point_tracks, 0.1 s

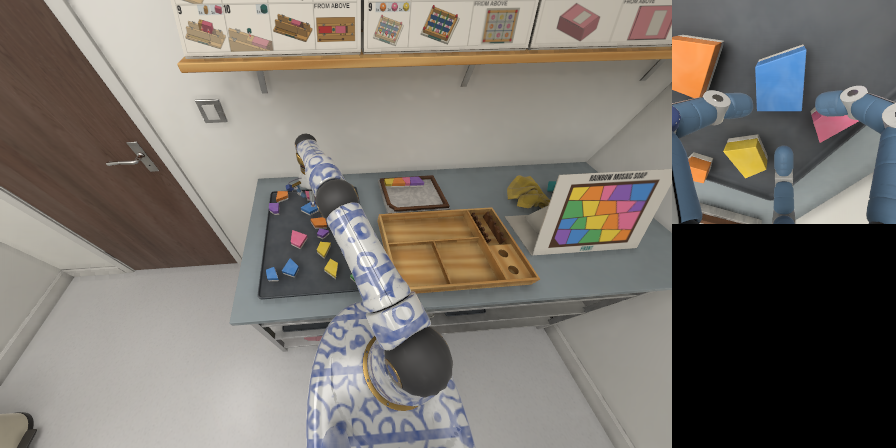R -99 -106 937, 0 61 79, -15 -79 60, 56, tips 0 -36 137, 32 18 138, -31 18 137. Base. Camera 744, 0 -61 -79
0: (308.7, 175.4, 0.842)
1: (312.2, 204.4, 0.914)
2: (310.6, 191.3, 0.960)
3: (0.000, -0.036, 0.137)
4: (0.032, 0.018, 0.138)
5: (-0.031, 0.018, 0.137)
base: (0.000, 0.000, 0.000)

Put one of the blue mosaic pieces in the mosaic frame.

0: (310.1, 179.0, 0.855)
1: (313.5, 208.1, 0.925)
2: (311.7, 193.6, 0.976)
3: (0.000, -0.041, 0.143)
4: (0.035, 0.020, 0.143)
5: (-0.035, 0.021, 0.143)
